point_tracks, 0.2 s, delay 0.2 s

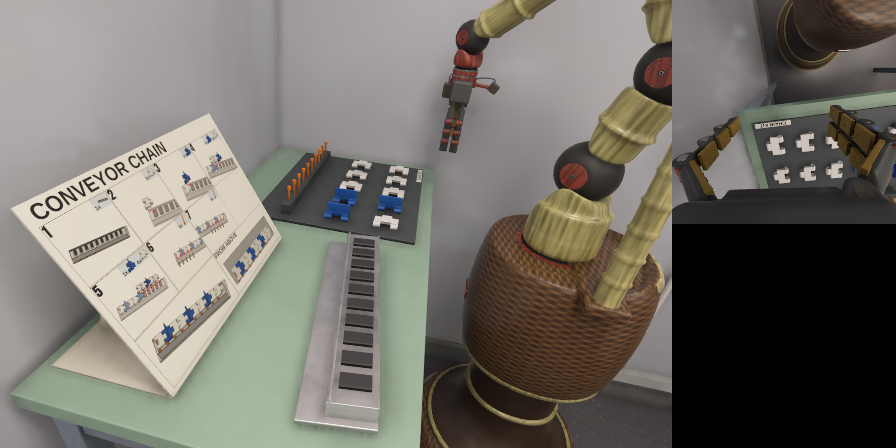R 326 -229 1126, -6 86 50, -32 46 -83, 132. Camera 485, 6 -86 -51
0: (457.9, 100.4, 1.066)
1: (450.6, 135.6, 1.189)
2: (446.4, 151.2, 1.063)

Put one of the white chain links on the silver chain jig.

0: (456.9, 104.3, 1.070)
1: (449.8, 139.0, 1.194)
2: (445.5, 154.9, 1.068)
